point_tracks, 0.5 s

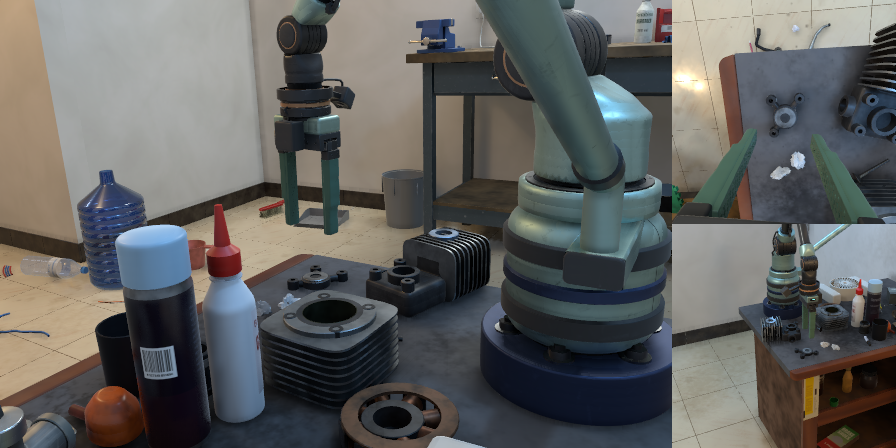R -33 -5 792, 3 95 30, 75 18 -64, 60. Camera 314, -5 -96 -29
0: (305.6, 128.0, 0.756)
1: (289.0, 213.8, 0.818)
2: (332.5, 224.3, 0.766)

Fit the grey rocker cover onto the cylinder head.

0: (306.3, 146.4, 0.765)
1: (291.6, 230.7, 0.826)
2: (333.3, 241.5, 0.772)
